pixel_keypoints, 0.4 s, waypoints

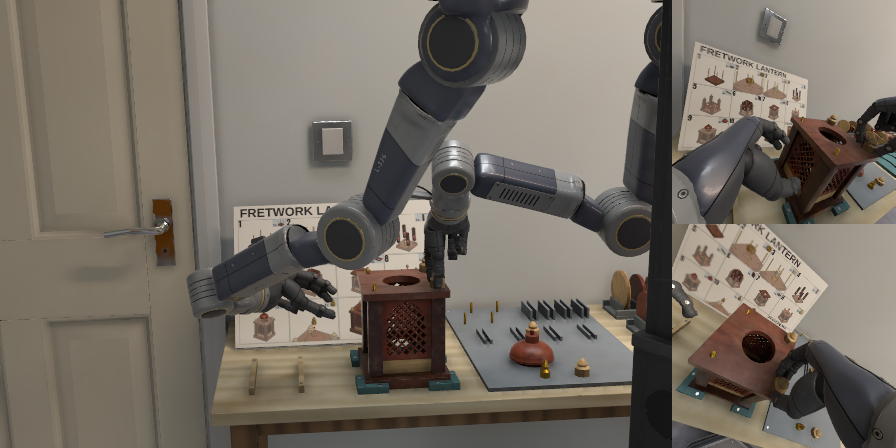R 175 92 1411, 3 98 21, 4 -21 98, 23, tips 15 27 124, 24 65 125, 6 65 126, -10 43 56, -22 42 51. L -15 138 1430, 87 43 23, 4 42 -91, 51, tips 15 -14 125, 24 -80 126, 6 -80 126, -10 -40 66, -21 -39 59. Base. Camera 581, -3 -98 -21

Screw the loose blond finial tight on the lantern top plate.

R600476500612583500588574499t500494500i500506500m500506500r500498505l500498504 L430574500492632498490600502t500500500i500500500m500500500r500500500l500500500 B500500500
